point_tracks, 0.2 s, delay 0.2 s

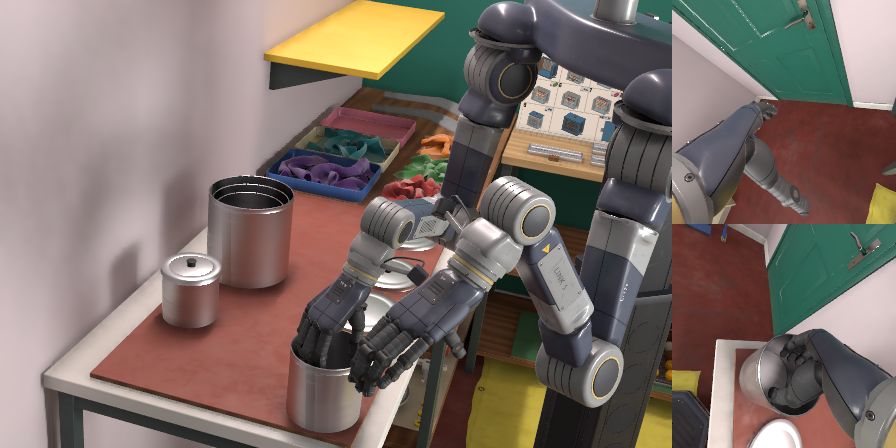R 2 219 1420, -1 87 48, -77 30 -57, 52, tips 15 13 125, 21 80 125, 4 81 125, -12 81 122, -27 83 109. L 90 180 1083, -9 90 42, 86 -14 49, 96, tips 15 29 113, 21 -123 113, 4 -123 114, -13 -124 111, -29 -119 91. Base. Camera 910, 9 -90 -42
0: (337.3, 296.6, 1.362)
1: (353.2, 349.9, 1.441)
2: (319.0, 367.4, 1.400)
3: (0.015, 0.013, 0.125)
4: (0.021, 0.080, 0.125)
5: (0.004, 0.081, 0.125)
6: (-0.012, 0.081, 0.122)
7: (-0.027, 0.083, 0.109)
10: (421.0, 283.9, 1.032)
11: (445.4, 358.6, 1.111)
12: (368.1, 379.5, 1.055)
13: (0.015, 0.029, 0.113)
14: (0.021, -0.123, 0.113)
15: (0.004, -0.123, 0.114)
16: (-0.013, -0.124, 0.111)
17: (-0.029, -0.119, 0.091)
base: (0.000, 0.000, 0.000)

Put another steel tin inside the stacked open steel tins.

0: (337.0, 303.2, 1.368)
1: (358.7, 353.0, 1.454)
2: (312.4, 376.9, 1.398)
3: (0.015, -0.002, 0.124)
4: (0.021, 0.094, 0.125)
5: (0.004, 0.095, 0.125)
6: (-0.012, 0.095, 0.122)
7: (-0.027, 0.095, 0.107)
10: (420.8, 284.0, 1.032)
11: (445.2, 358.6, 1.111)
12: (367.9, 379.5, 1.055)
13: (0.014, 0.030, 0.113)
16: (-0.012, -0.123, 0.111)
17: (-0.029, -0.120, 0.089)
